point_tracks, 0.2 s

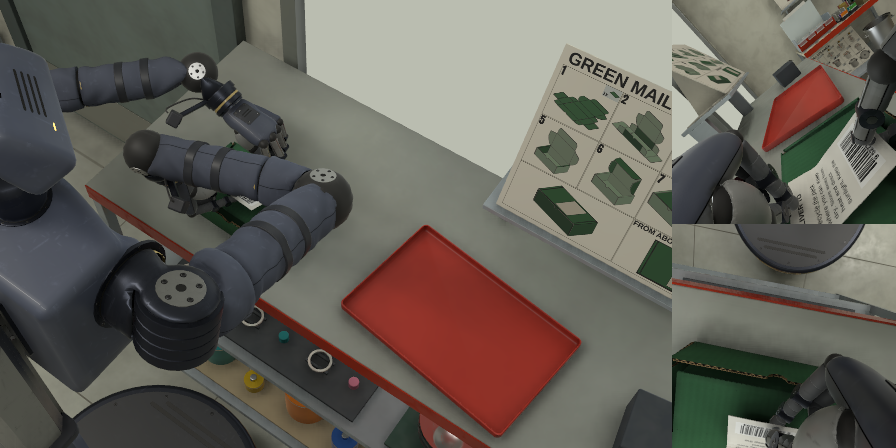R -190 -52 1574, 80 -8 60, -42 65 64, 0, tips 16 38 124, 18 53 126, 6 45 63, -10 43 56, -22 42 51. L -123 -104 1627, 30 71 64, -75 -24 61, 0, tips 8 -46 122, 17 -48 125, 6 -43 74, -10 -41 66, -21 -39 59. Base. Camera 1370, 1 -56 -83
0: (171.1, 198.4, 1.502)
1: (232.8, 190.7, 1.567)
2: (229.0, 198.0, 1.580)
3: (0.016, 0.038, 0.124)
4: (0.018, 0.053, 0.126)
5: (0.006, 0.045, 0.063)
6: (-0.010, 0.043, 0.056)
7: (-0.022, 0.042, 0.051)
10: (246.4, 117.9, 1.550)
11: (266.0, 166.7, 1.633)
12: (273.4, 168.7, 1.621)
13: (0.008, -0.046, 0.122)
14: (0.017, -0.048, 0.125)
15: (0.006, -0.043, 0.074)
16: (-0.010, -0.041, 0.066)
17: (-0.021, -0.039, 0.059)
base: (0.000, 0.000, 0.000)

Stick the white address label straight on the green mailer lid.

0: (166.0, 209.0, 1.471)
1: (229.1, 200.8, 1.537)
2: (225.3, 208.2, 1.550)
3: (0.016, 0.034, 0.124)
4: (0.018, 0.052, 0.126)
6: (-0.010, 0.044, 0.055)
7: (-0.021, 0.041, 0.051)
10: (246.6, 119.4, 1.553)
11: (265.9, 168.0, 1.637)
12: (273.4, 170.1, 1.624)
13: (0.015, -0.043, 0.124)
14: (0.017, -0.051, 0.125)
15: (0.006, -0.043, 0.073)
16: (-0.010, -0.041, 0.065)
